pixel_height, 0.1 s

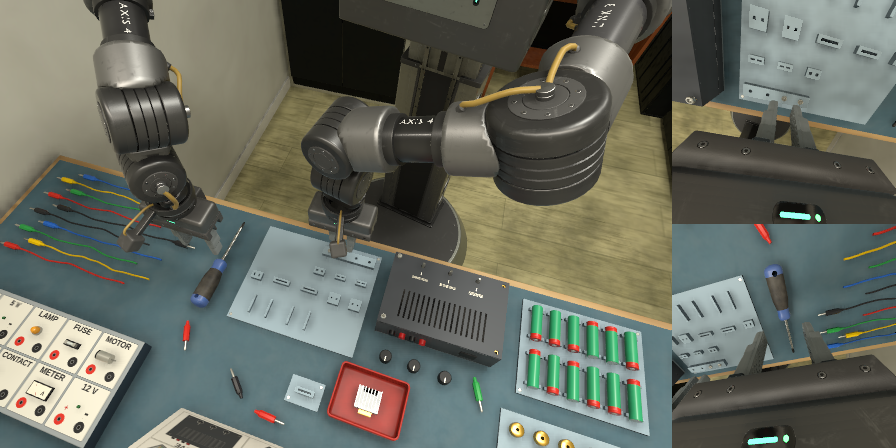R -251 600 334, 0 100 0, -95 0 32, 51. L 3 652 359, 0 100 0, -95 0 31, 19. Base. Camera 719, -1 85 53, 100 2 0

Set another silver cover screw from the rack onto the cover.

R200241119500500500500 L341247045500500500500 B500500500
